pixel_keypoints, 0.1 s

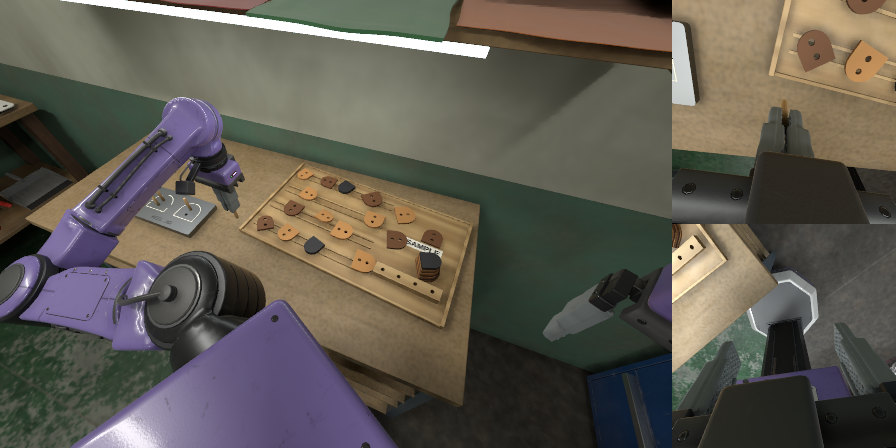R 254 130 241, 0 63 78, 64 59 -48, 94. L -247 -46 639, 1 63 77, 91 31 -27, 7. Base. Head 50 51. Camera 597, 0 -63 -78

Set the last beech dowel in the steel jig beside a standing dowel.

R906648501 L340393537366457534359453530 B500500500
